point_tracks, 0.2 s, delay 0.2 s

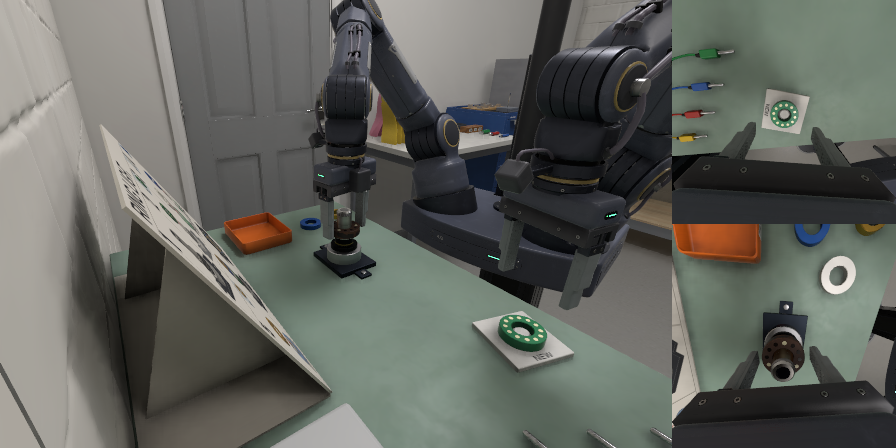R 17 3 645, 0 91 41, 74 -28 62, 72. L 250 67 433, 1 91 41, -39 -38 84, 79. Base. Camera 1223, 0 -91 -41
0: (344.9, 160.8, 0.596)
1: (325.4, 231.6, 0.616)
2: (360.9, 217.9, 0.673)
10: (560.2, 184.9, 0.384)
11: (503.6, 258.6, 0.475)
12: (573.6, 299.2, 0.391)
base: (0.000, 0.000, 0.000)

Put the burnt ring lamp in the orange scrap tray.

0: (344.9, 160.9, 0.596)
1: (326.1, 231.4, 0.618)
2: (360.1, 218.3, 0.672)
10: (560.2, 185.1, 0.383)
11: (503.6, 258.7, 0.475)
12: (573.6, 299.4, 0.391)
